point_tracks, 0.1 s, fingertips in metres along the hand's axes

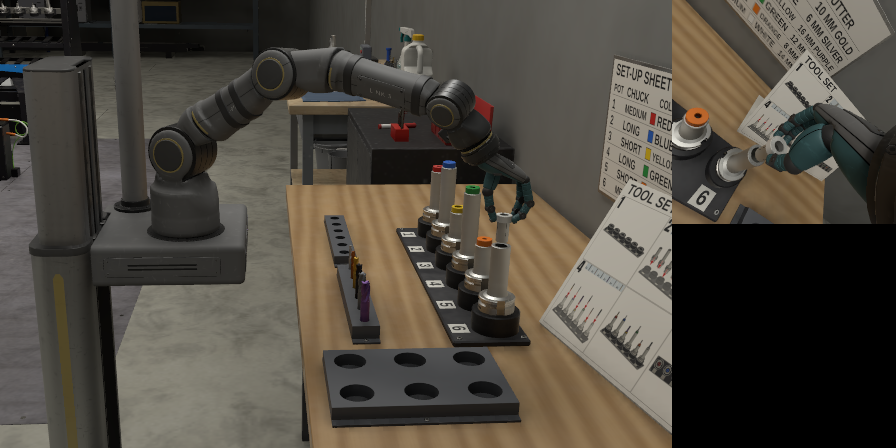R 284 -14 1377, -2 95 30, 100 1 5, 21, tips 12 21 104, 20 54 106, 5 54 105. Base. Camera 616, 2 -95 -30
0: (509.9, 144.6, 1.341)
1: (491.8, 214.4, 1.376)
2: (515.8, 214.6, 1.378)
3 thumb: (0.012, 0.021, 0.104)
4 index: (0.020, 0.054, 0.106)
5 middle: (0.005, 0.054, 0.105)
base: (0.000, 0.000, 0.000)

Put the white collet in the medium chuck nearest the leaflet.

0: (509.7, 145.6, 1.341)
1: (496.1, 215.5, 1.377)
2: (511.6, 215.6, 1.378)
3 thumb: (0.013, 0.031, 0.102)
4 index: (0.019, 0.047, 0.104)
5 middle: (0.005, 0.051, 0.104)
